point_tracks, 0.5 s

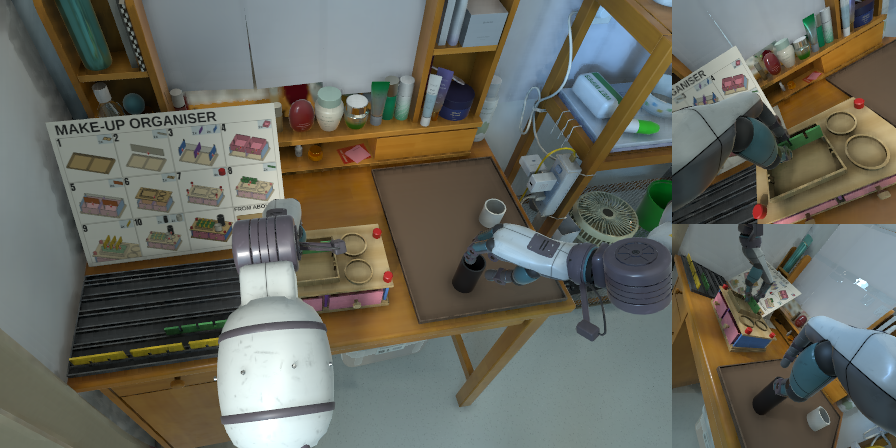R 269 76 855, -25 30 92, -74 -67 2, 12, tips 21 35 153, 23 81 155, 9 55 93. L -80 47 893, 6 53 85, 16 83 -53, 0, tips 22 -48 153, 30 -67 155, 6 -68 154. Base. Camera 1605, 4 -61 -79
0: (523.1, 247.8, 0.745)
1: (488.6, 270.4, 0.855)
2: (475.6, 258.5, 0.855)
3: (0.021, 0.035, 0.153)
4: (0.023, 0.081, 0.155)
5: (0.009, 0.055, 0.093)
10: (283.8, 213.6, 0.791)
11: (293.9, 252.3, 0.888)
12: (292.7, 243.2, 0.898)
13: (0.022, -0.048, 0.153)
14: (0.030, -0.067, 0.155)
15: (0.006, -0.068, 0.154)
base: (0.000, 0.000, 0.000)

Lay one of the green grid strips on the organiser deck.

0: (523.1, 247.8, 0.745)
1: (488.7, 270.4, 0.855)
2: (475.5, 258.4, 0.855)
3: (0.022, 0.036, 0.153)
5: (0.009, 0.054, 0.093)
10: (282.8, 214.8, 0.794)
11: (293.5, 253.1, 0.890)
12: (292.4, 244.1, 0.901)
13: (0.025, -0.068, 0.146)
14: (0.029, -0.053, 0.149)
15: (0.007, -0.061, 0.151)
